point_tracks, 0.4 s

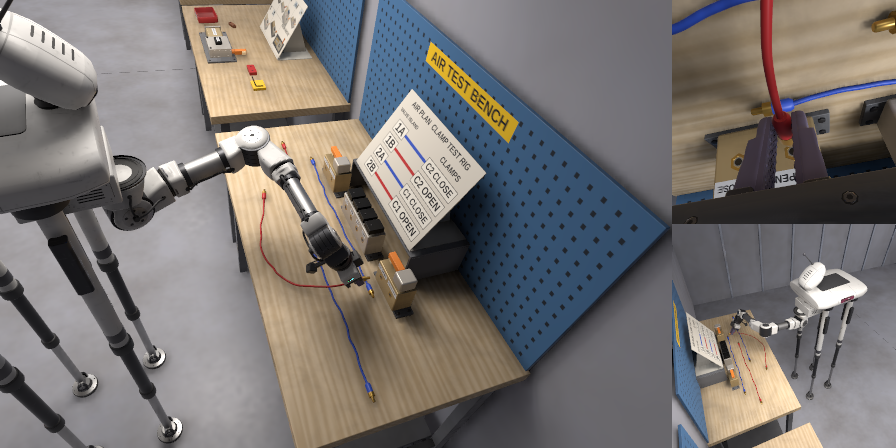R 63 156 1194, 40 50 77, -32 -71 63, 14. Base. Camera 1880, 11 -69 -72
0: (340.8, 259.6, 1.102)
1: (359.4, 282.7, 1.183)
2: (355.1, 273.2, 1.204)
base: (0.000, 0.000, 0.000)

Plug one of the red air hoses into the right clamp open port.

0: (343.1, 259.7, 1.108)
1: (360.7, 280.6, 1.194)
2: (358.2, 275.1, 1.206)
